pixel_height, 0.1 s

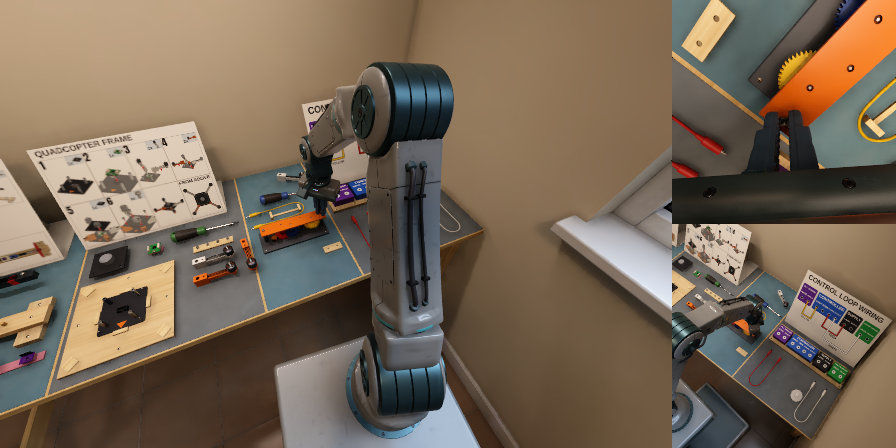R -47 570 560, 0 100 1, -94 -1 34, 8. Base. Camera 642, 0 75 66, 100 0 0

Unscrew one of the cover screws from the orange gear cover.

R320210073500444499493 B500500500
